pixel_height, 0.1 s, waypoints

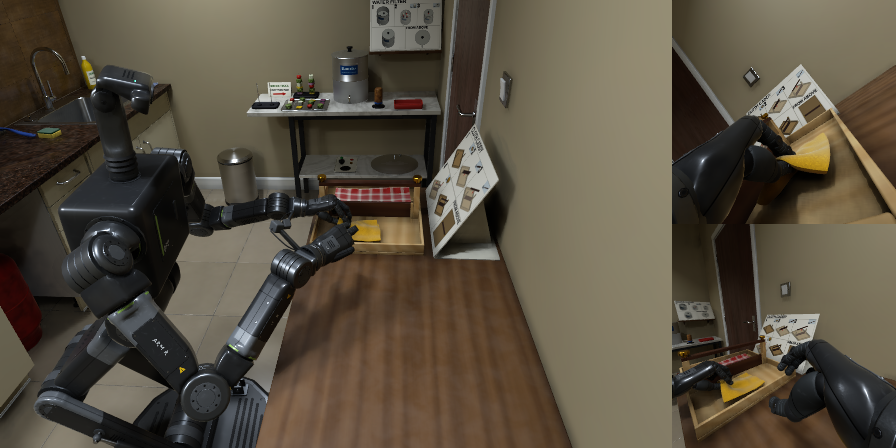R -25 667 980, 9 59 80, 84 -48 26, 41, tips 15 19 125, 24 74 126, 6 75 125, -10 40 66, -21 39 59. L 0 781 1240, 72 70 2, -70 72 -2, 0, tips 14 -37 126, 25 -48 125, 7 -52 127, -10 -41 57, -22 -41 51. Base. Camera 833, -2 54 84, 100 4 0

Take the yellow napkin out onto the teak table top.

R340231156501498495499t500500500i500501500m500500500r500500499l500500500 L347217065500503500500t502479493i497507497m499510495r499498499l500500500 B500500500
